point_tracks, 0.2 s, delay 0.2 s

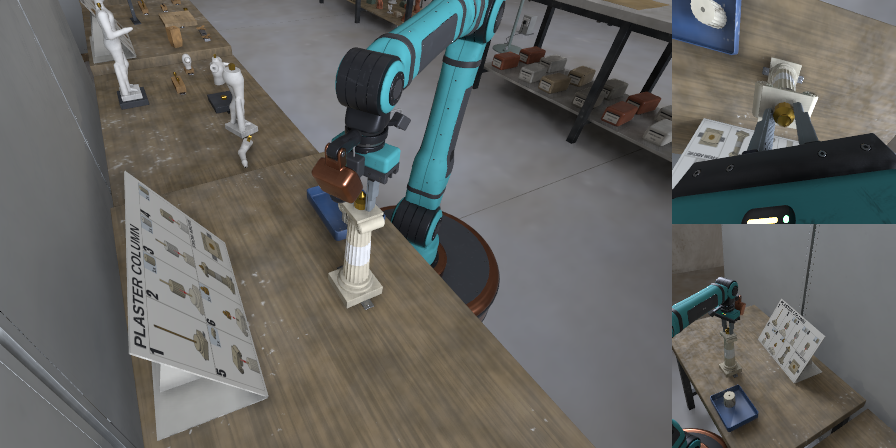R 48 -45 721, -1 74 68, 81 40 -43, 27. Camera 717, 2 -73 -68
0: (364.6, 142.5, 0.640)
1: (350.3, 194.2, 0.731)
2: (371.5, 203.7, 0.711)

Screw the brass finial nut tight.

0: (365.0, 142.5, 0.640)
1: (357.9, 192.0, 0.736)
2: (364.0, 206.4, 0.705)
